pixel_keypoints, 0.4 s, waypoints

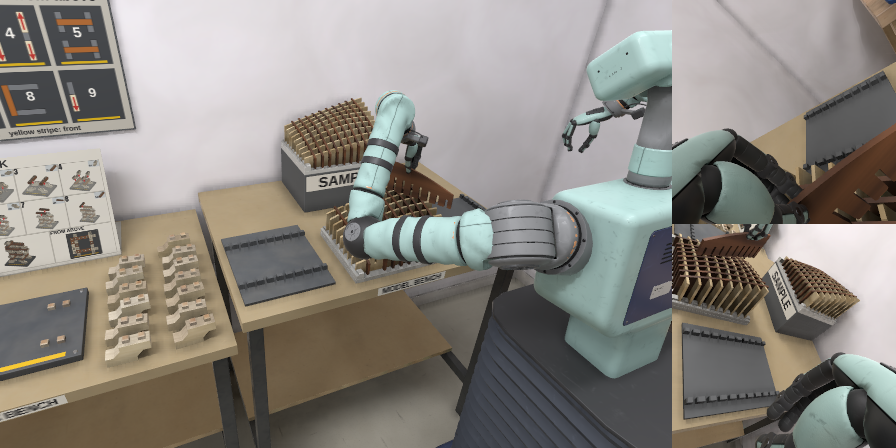R 645 -206 1136, -4 86 52, -89 -26 36, 13, tips 13 26 105, 18 52 106, 3 52 106. L 191 -143 1083, -2 82 57, -57 46 -68, 1, tips 13 -31 104, 18 -45 106, 3 -45 106. Base. Camera 658, 4 -85 -52

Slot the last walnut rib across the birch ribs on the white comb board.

R753318500746386498729383501t500500500i500500500m500500500 L534369481529437485534434477t500489496i499506498m500505498
